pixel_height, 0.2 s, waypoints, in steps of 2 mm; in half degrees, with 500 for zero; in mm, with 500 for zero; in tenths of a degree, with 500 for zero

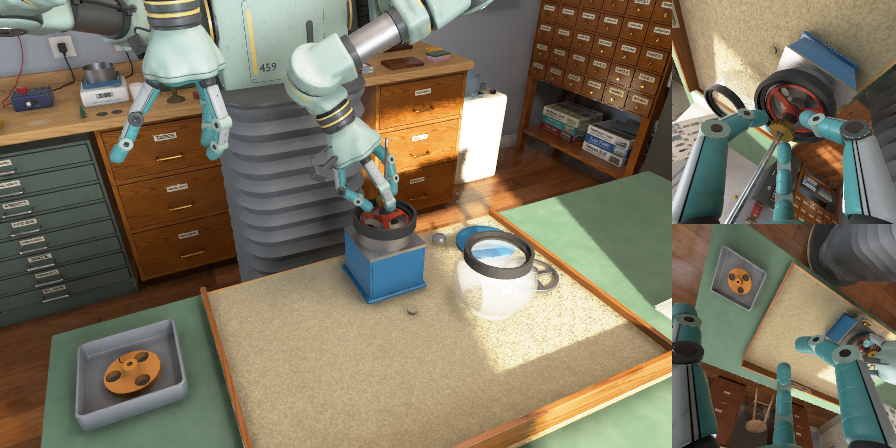R -186 257 594, 0 100 0, 92 0 39, 82, tips 0 -101 137, 20 12 146, -20 11 146. L 67 425 731, 46 89 -8, -87 46 15, 42, tips 0 29 146, 25 -15 146, -25 -14 146. Base. Camera 1393, -2 55 84, 100 3 0

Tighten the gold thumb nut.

R200144568500500500499t500500500i500500500m500499499 L381198484500445500499t500500500i500500500m500500500 B500500500
